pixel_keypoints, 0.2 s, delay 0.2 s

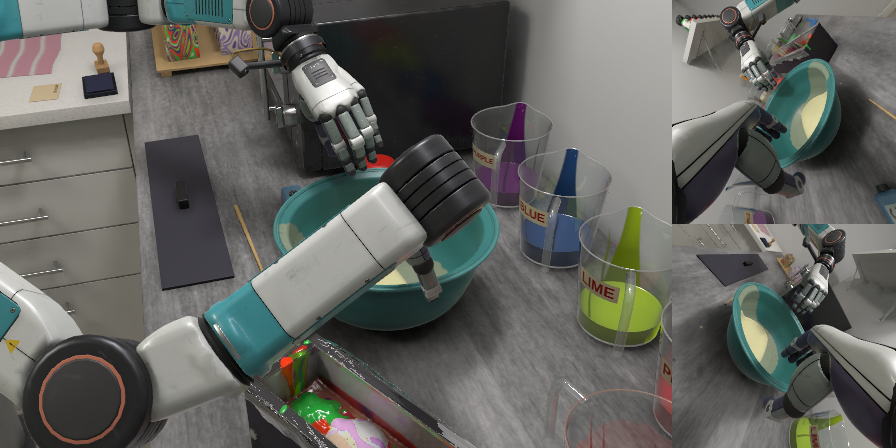R 91 45 849, 25 70 67, -22 -63 74, 65, tips 15 8 122, 21 87 123, 4 87 123, -12 88 119, -27 89 104. L 8 -94 1069, 32 82 48, -37 -36 86, 65, tips 15 -8 122, 21 -88 123, 4 -88 123, -12 -88 120, -28 -89 104. Camera 649, -4 -84 -54

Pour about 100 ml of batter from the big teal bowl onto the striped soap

R563348440598524441573444450t500501500i500500500m500500500r500500500l500500500 L472198467489312472514335466t500500500i500500500m500500500r500500500l500500500
